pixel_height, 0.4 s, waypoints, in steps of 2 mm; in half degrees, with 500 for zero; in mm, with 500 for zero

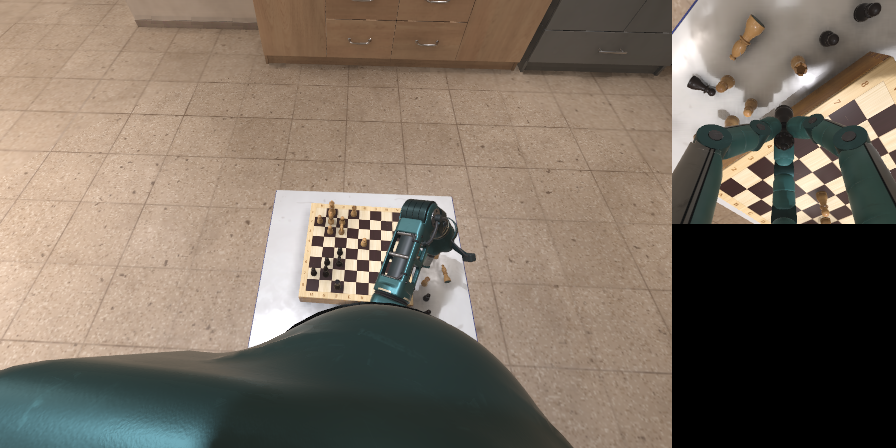R 236 765 361, -1 100 0, -96 -1 -29, 7, tips 0 -12 152, 10 6 152, -10 6 152. Camera 1264, 0 86 52, 100 0 0

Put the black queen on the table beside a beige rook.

R425261225500518499493t500507497i489494494m511493494
